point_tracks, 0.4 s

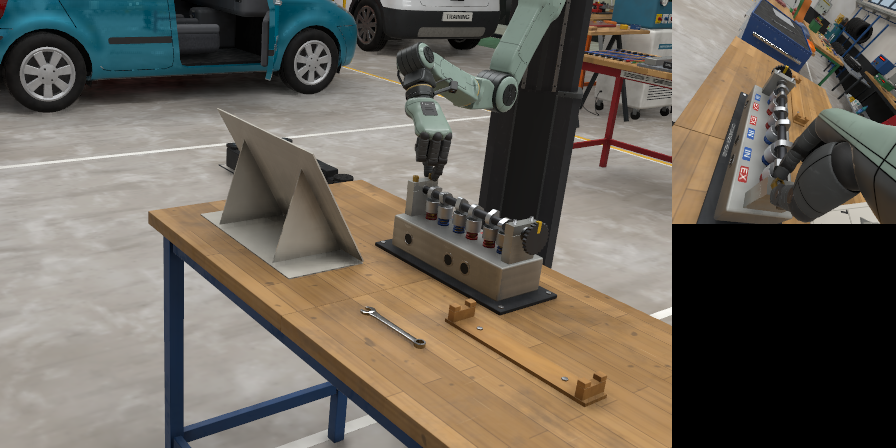R 217 -119 1814, -6 94 35, 25 35 -90, 0, tips 17 42 148, 23 69 150, 8 54 76, -13 52 68. Base. Camera 1549, 7 -93 -35
0: (436.3, 118.8, 1.772)
1: (429.2, 169.4, 1.823)
2: (432.3, 171.9, 1.805)
3: (0.017, 0.042, 0.148)
4: (0.023, 0.069, 0.150)
5: (0.008, 0.054, 0.076)
6: (-0.013, 0.052, 0.068)
base: (0.000, 0.000, 0.000)

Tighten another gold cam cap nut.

0: (435.4, 118.6, 1.771)
1: (427.8, 169.0, 1.823)
2: (431.2, 172.0, 1.802)
3: (0.017, 0.040, 0.148)
4: (0.022, 0.071, 0.149)
